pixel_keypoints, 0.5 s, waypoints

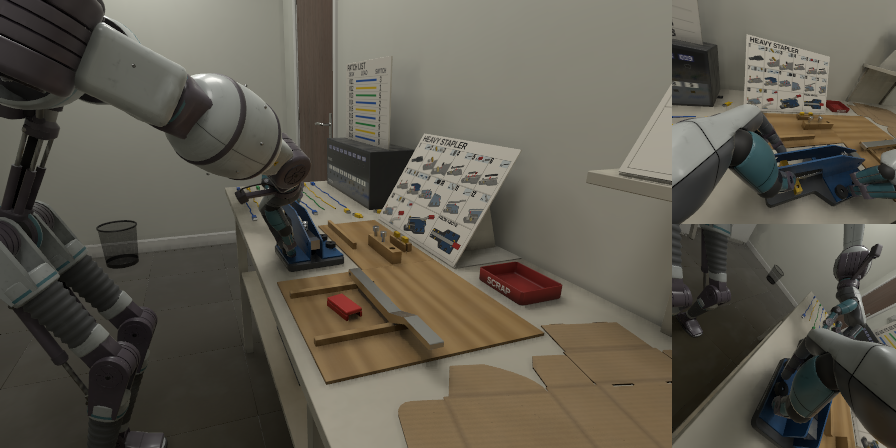R -117 51 988, 24 88 40, -43 -27 86, 18, tips 21 31 153, 22 85 155, 8 54 93. L -137 -66 1164, 21 88 -43, -95 9 -29, 17, tips 21 -32 153, 23 -85 154, 9 -55 93. Camera 385, 0 -96 -30

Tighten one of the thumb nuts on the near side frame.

R434463499453536498446527502t500500500i500500500m500500500 L443410500445464501455462499t500500500i500501500m500500500
